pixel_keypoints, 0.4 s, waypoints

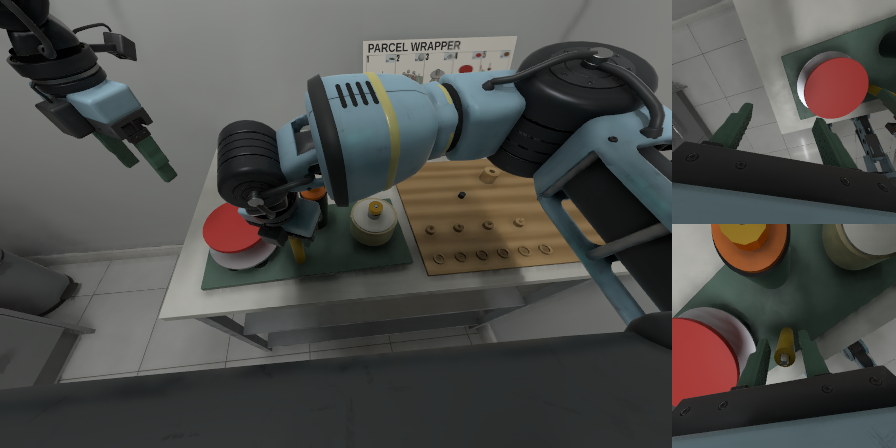R -76 26 430, 6 42 91, 95 25 -18, 36. L -304 -94 359, 0 58 81, 92 33 -23, 76. Base. Head -5 54. Camera 460, 0 -58 -81

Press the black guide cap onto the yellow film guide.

R449411328451474376484487370 L242290499 B500500500
